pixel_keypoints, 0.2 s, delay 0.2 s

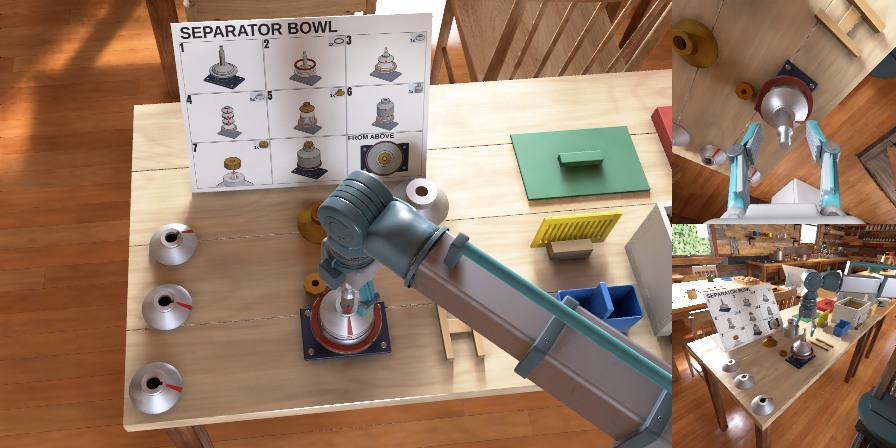R 18 97 1092, -3 50 86, 70 63 -34, 56. Camera 1942, 2 -50 -86

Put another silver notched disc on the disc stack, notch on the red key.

R459499457442538461479590460
